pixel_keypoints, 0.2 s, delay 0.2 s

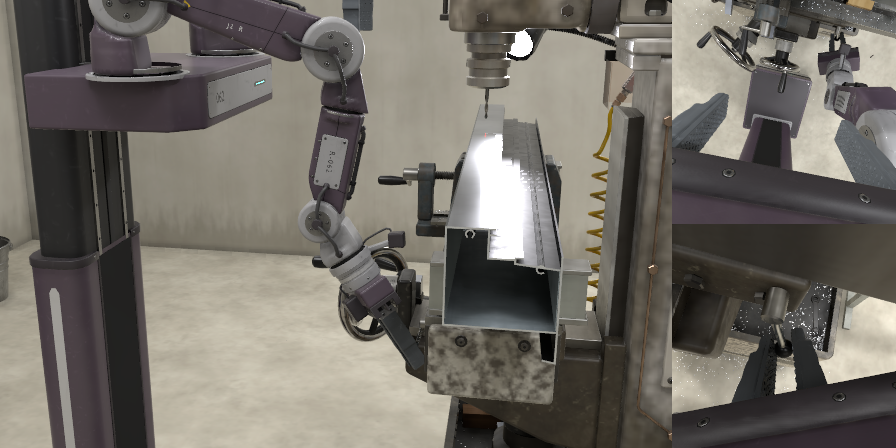R 122 208 1265, 55 83 11, 19 0 -98, 18. L 36 -317 1292, 0 96 28, -20 27 -94, 110. Camera 1326, -1 -96 -27

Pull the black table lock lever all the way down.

R535602502573693500579699504 L522111500514204500528199500
